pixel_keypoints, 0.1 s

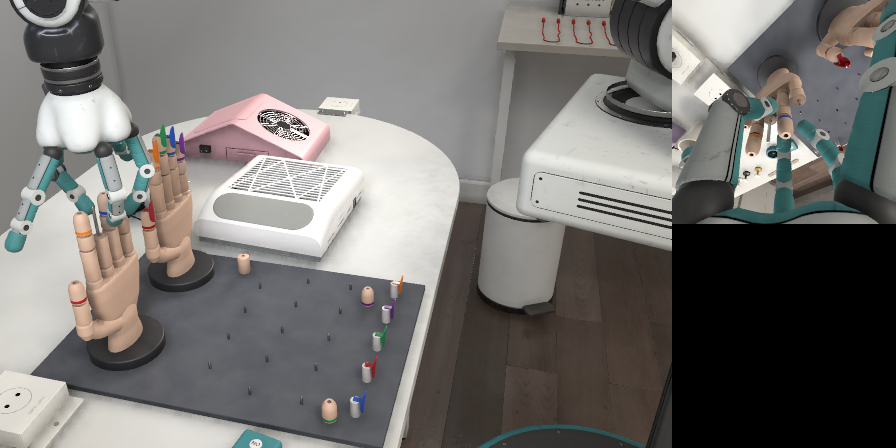R -274 -20 819, 4 86 52, 96 12 -27, 33, tips 0 -25 146, 112 -37 130, 14 20 146, -14 20 146, -110 -36 131. Camera 598, -1 -87 -50

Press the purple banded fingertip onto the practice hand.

R246325498248463499290472497t500500500i500500500m500500500r500501500l498500498
